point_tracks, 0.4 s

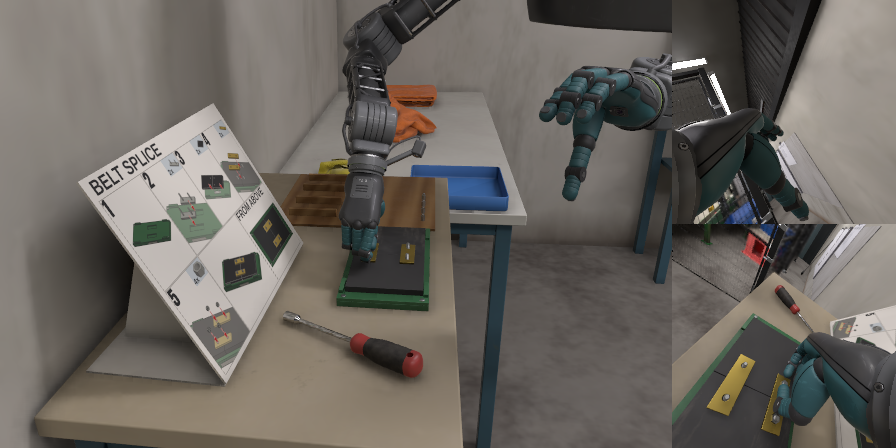R 55 55 1027, 3 88 48, -25 47 -84, 4, tips 17 33 106, 18 61 108, 6 43 73, -10 40 65. L 228 -71 609, -53 78 -33, 40 58 71, 96, tips 15 12 123, 21 -106 124, 4 -106 125, -13 -107 122. Base. Camera 479, -2 -92 -39
0: (367.2, 191.1, 0.969)
1: (369.2, 251.7, 1.037)
2: (366.1, 259.2, 1.016)
3: (0.017, 0.033, 0.106)
4: (0.018, 0.061, 0.108)
5: (0.006, 0.043, 0.073)
6: (-0.010, 0.040, 0.065)
10: (608.7, 68.8, 0.650)
11: (570.4, 188.1, 0.650)
12: (554.4, 110.8, 0.568)
13: (0.015, 0.012, 0.123)
14: (0.021, -0.106, 0.124)
15: (0.004, -0.106, 0.125)
16: (-0.013, -0.107, 0.122)
base: (0.000, 0.000, 0.000)

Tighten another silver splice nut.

0: (366.5, 191.0, 0.968)
1: (364.2, 252.0, 1.035)
2: (370.1, 258.9, 1.015)
4: (0.018, 0.061, 0.107)
5: (0.006, 0.044, 0.074)
10: (608.7, 68.9, 0.649)
11: (570.3, 188.2, 0.650)
12: (554.3, 110.9, 0.568)
